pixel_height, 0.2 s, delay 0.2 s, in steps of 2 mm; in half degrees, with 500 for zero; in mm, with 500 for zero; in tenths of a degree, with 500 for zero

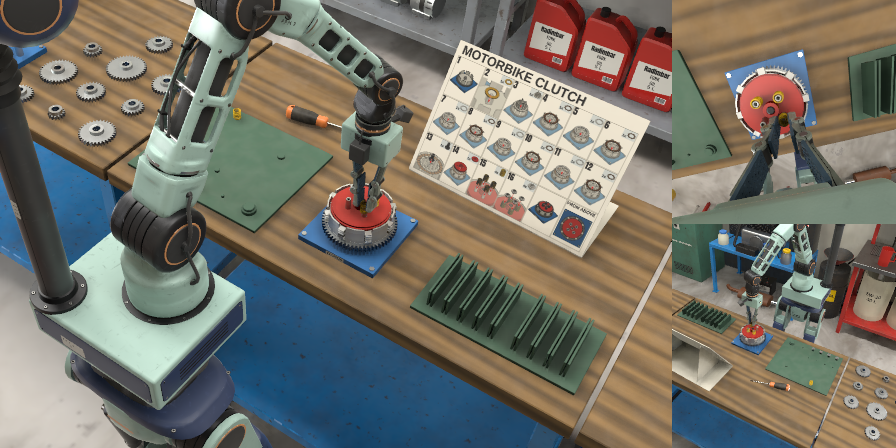R 108 1108 1132, 0 100 0, 83 0 -55, 16. Base. Camera 2113, 3 72 69, 100 -5 0

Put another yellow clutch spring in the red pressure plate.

R364200498500500500495 B500500500
